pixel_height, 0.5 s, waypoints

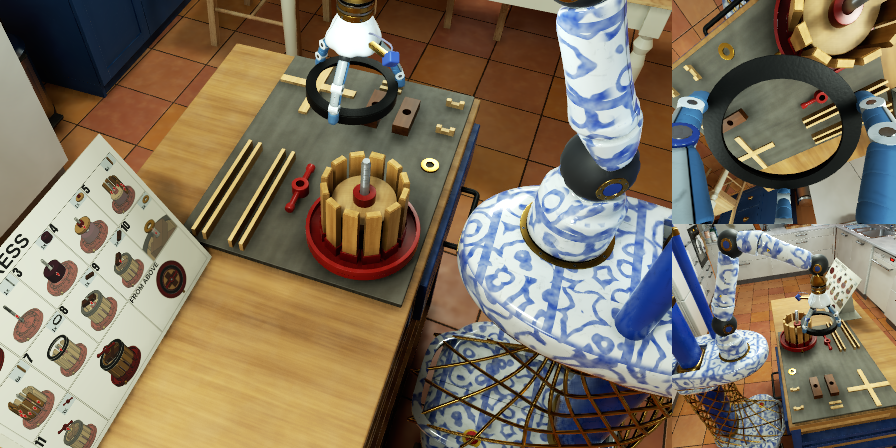R 24 707 858, -3 100 2, -99 -3 -17, 142, tips 0 -89 142, 75 42 143, -73 41 144. Base. Camera 938, 0 79 62, 100 0 0

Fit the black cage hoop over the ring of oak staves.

R357110254499500498499t502529508i465473508m528481507 B500500500
